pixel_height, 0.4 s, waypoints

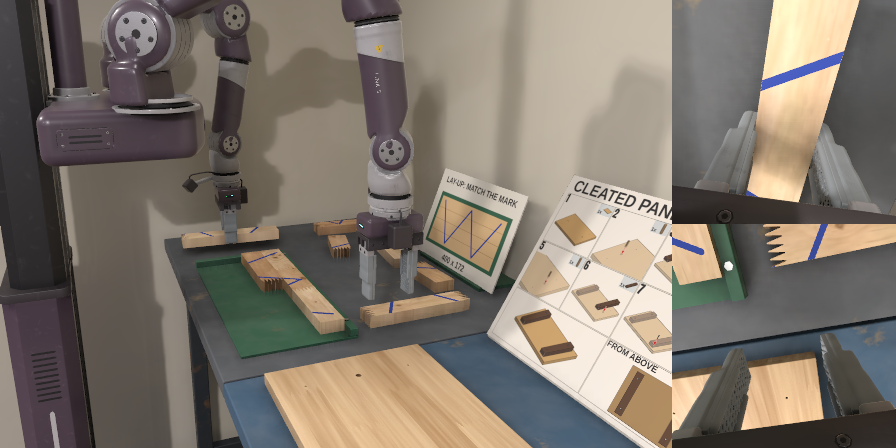R 82 376 925, 0 100 0, 93 0 37, 58. L -257 444 1423, 0 100 0, -30 0 95, 42. Base. Camera 477, 0 28 96, 100 0 0

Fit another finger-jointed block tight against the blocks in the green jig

R387286100499500500500 L232222076500521501490 B500500500
